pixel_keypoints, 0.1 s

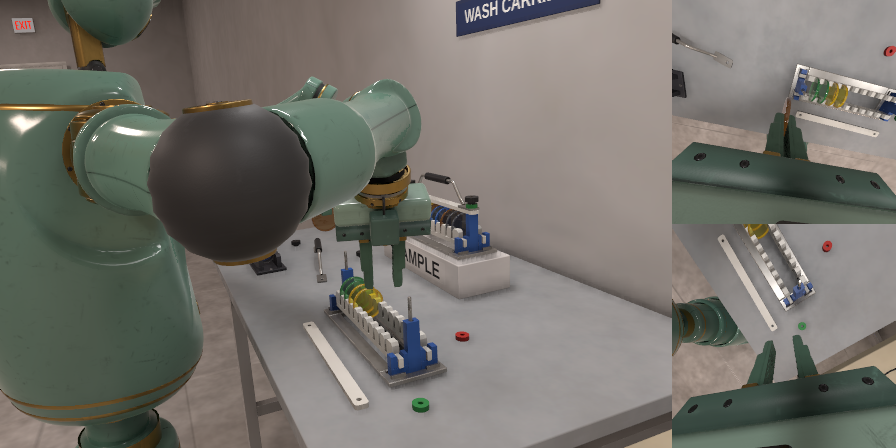R 60 67 664, 7 85 52, 100 -8 -1, 26. L -22 -31 1028, 8 96 26, 34 22 -91, 4. Base. Camera 434, -8 -97 -24

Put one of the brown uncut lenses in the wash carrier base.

R543455500528578500563574500 L498387443505482446501480442 B500500500
